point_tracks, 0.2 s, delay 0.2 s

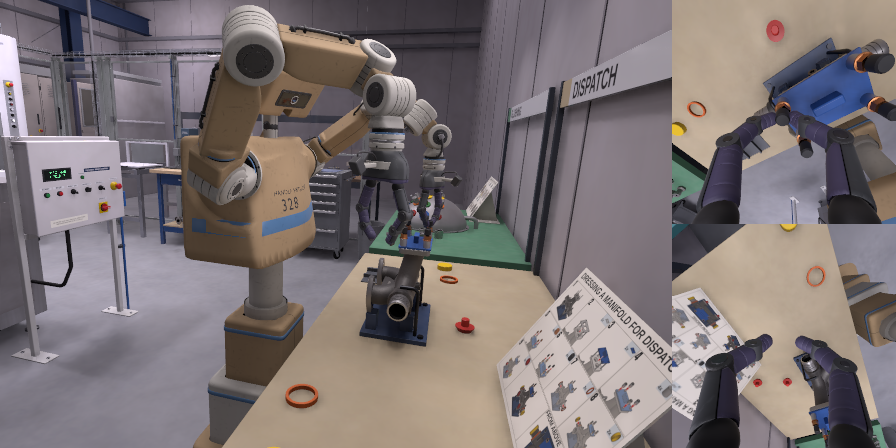R 80 18 720, -4 98 22, -70 -18 69, 26, tips 0 -22 146, 0 21 147. L 263 -6 1144, -3 98 22, -71 13 -69, 10, tips 0 12 145, 0 -14 145. Base. Camera 523, 4 -98 -22
0: (384.1, 165.4, 0.694)
1: (390.3, 235.8, 0.704)
2: (370.1, 230.7, 0.736)
3: (0.000, -0.022, 0.146)
4: (0.000, 0.021, 0.147)
10: (431.6, 178.4, 1.118)
11: (425.0, 221.4, 1.133)
12: (430.9, 220.1, 1.154)
13: (0.000, 0.012, 0.145)
14: (0.000, -0.014, 0.145)
base: (0.000, 0.000, 0.000)

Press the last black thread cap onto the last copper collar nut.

0: (384.6, 165.5, 0.694)
1: (390.7, 235.9, 0.704)
2: (370.4, 230.7, 0.736)
4: (0.000, 0.022, 0.146)
10: (431.4, 178.2, 1.118)
11: (424.5, 221.3, 1.133)
12: (430.9, 219.9, 1.155)
13: (0.000, 0.015, 0.145)
14: (0.000, -0.017, 0.146)
